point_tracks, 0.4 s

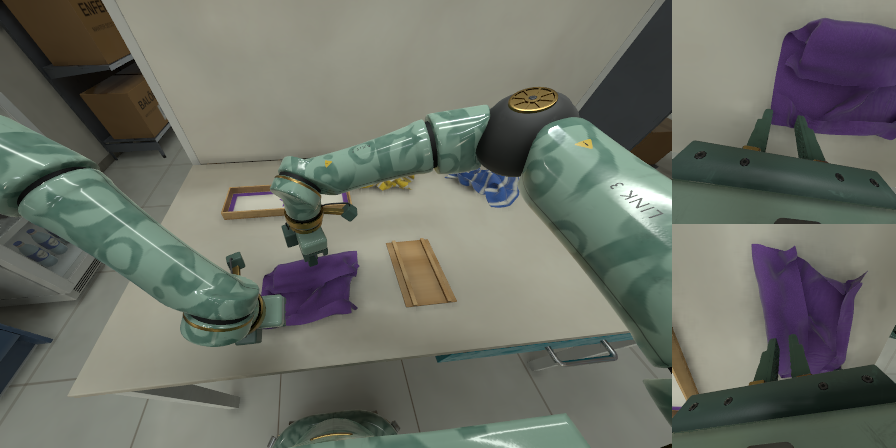R -57 75 516, 0 66 75, 38 70 -61, 15. L -145 193 464, -3 44 90, 99 -8 7, 32. Base. Head -6 49. Camera 1309, 0 -66 -75
0: (304.6, 220.7, 0.426)
1: (307.7, 249.9, 0.527)
2: (312.5, 262.0, 0.505)
10: (244.8, 311.7, 0.357)
11: (277.0, 315.9, 0.466)
12: (251.2, 318.5, 0.462)
base: (0.000, 0.000, 0.000)
head: (-0.097, 0.850)

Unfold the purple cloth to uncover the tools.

0: (311.3, 218.8, 0.421)
1: (311.7, 249.3, 0.521)
2: (319.5, 260.2, 0.501)
10: (237.3, 302.8, 0.344)
11: (273.2, 313.3, 0.450)
12: (244.1, 316.3, 0.446)
